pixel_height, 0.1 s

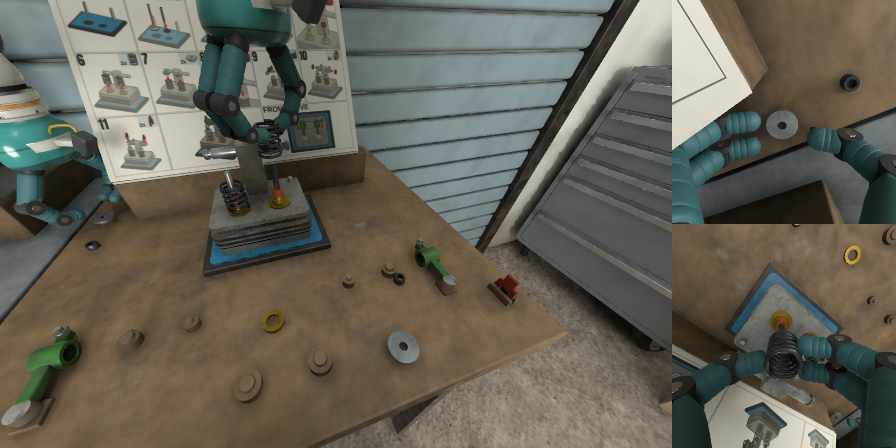R -81 93 272, -3 100 -3, -50 -4 -86, 22, tips 0 -22 130, 12 18 131, -12 18 131. L -402 225 306, 1 100 0, -18 0 -98, 36, tips 0 27 129, 12 -26 131, -12 -26 130. Base. Head -17 40. Camera 251, 0 64 77, 100 0 0

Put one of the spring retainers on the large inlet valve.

R268143152500500498485t500506498i500493497m500494497 L100212019500501501501t500500500i500501500m500501500 B500500500 E501500
